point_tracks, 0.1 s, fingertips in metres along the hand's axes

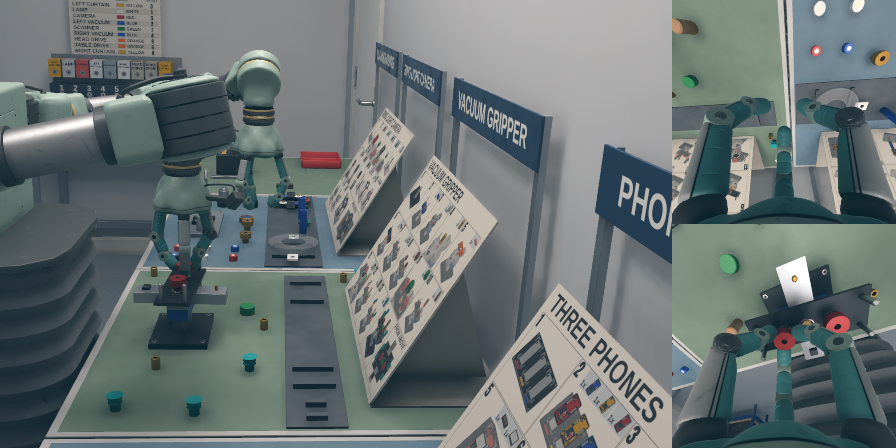R -245 63 1207, -4 96 29, -74 17 -66, 20, tips 0 -18 147, 16 9 147, -15 9 146. L -151 -47 1452, -4 96 28, -50 -26 83, 35, tips 0 25 147, 23 -13 146, -22 -13 146. Base. Camera 523, 4 -96 -28
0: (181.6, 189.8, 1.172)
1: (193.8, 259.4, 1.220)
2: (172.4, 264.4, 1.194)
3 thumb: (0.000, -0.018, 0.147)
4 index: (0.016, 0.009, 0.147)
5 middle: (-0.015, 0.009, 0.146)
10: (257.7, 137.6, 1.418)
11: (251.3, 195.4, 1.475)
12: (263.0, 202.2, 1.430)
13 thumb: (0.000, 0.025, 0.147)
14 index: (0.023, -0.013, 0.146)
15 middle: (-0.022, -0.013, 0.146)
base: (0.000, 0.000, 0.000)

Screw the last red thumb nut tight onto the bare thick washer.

0: (181.5, 189.2, 1.173)
1: (191.0, 261.4, 1.208)
2: (175.1, 261.2, 1.206)
3 thumb: (0.000, -0.006, 0.142)
4 index: (0.003, 0.002, 0.140)
5 middle: (-0.003, 0.001, 0.139)
10: (257.6, 137.6, 1.418)
11: (251.2, 195.4, 1.475)
12: (263.1, 202.2, 1.429)
13 thumb: (0.000, 0.026, 0.147)
14 index: (0.023, -0.013, 0.147)
15 middle: (-0.023, -0.013, 0.147)
